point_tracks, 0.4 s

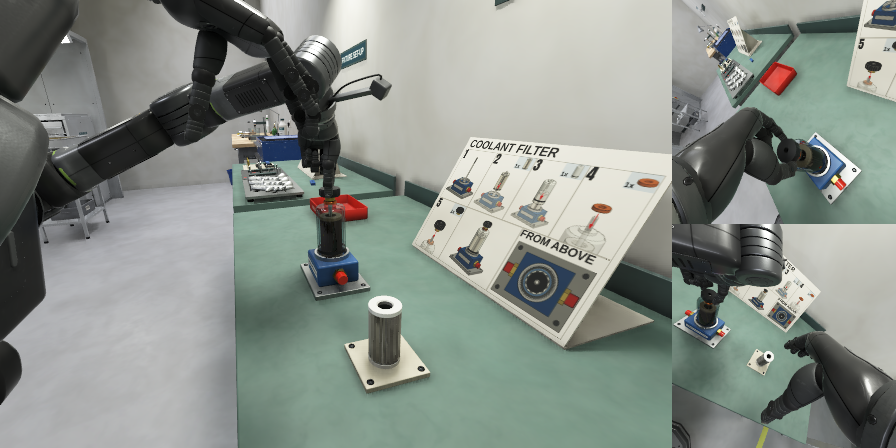R -90 -103 356, 3 95 32, 96 -12 27, 96, tips 15 -12 123, 21 106 124, 4 106 125, -13 107 122, -28 104 102. L -12 -71 640, 2 95 31, -2 31 -95, 22, tips 14 -21 125, 15 -72 126, 6 -45 62, -10 -43 56, -22 -42 51. Camera 1183, -3 -95 -32
0: (237.3, -4.0, 0.317)
1: (192.7, 129.1, 0.340)
2: (304.1, 124.8, 0.371)
3: (0.015, -0.012, 0.123)
4: (0.021, 0.106, 0.124)
5: (0.004, 0.106, 0.125)
6: (-0.013, 0.107, 0.122)
7: (-0.028, 0.104, 0.102)
10: (326.7, 120.9, 0.603)
11: (328.3, 188.6, 0.620)
12: (329.2, 184.0, 0.660)
13: (0.014, -0.021, 0.125)
14: (0.015, -0.072, 0.126)
15: (0.006, -0.045, 0.062)
16: (-0.010, -0.043, 0.056)
17: (-0.022, -0.042, 0.051)

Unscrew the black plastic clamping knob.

0: (237.6, -3.8, 0.318)
1: (192.9, 129.2, 0.340)
2: (304.3, 124.9, 0.371)
10: (326.4, 120.5, 0.603)
11: (328.2, 187.3, 0.627)
12: (328.8, 184.3, 0.653)
13: (0.018, -0.033, 0.122)
14: (0.016, -0.060, 0.123)
15: (0.006, -0.045, 0.063)
17: (-0.021, -0.042, 0.051)
